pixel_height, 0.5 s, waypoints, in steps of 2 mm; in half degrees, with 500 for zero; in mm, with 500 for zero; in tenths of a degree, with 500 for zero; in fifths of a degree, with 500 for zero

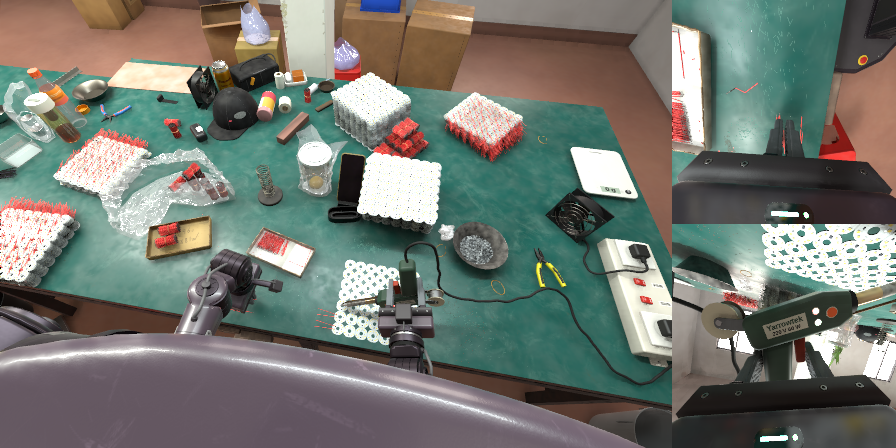R 163 675 254, 15 22 96, -95 31 7, 54. L -227 786 257, -5 100 2, -25 0 -97, 4. Base. Head 12 58. Camera 1567, 0 85 53, 100 0 0

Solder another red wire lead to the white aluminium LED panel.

R404283446500500500490 L211294386499497494503 B500500500 E500500
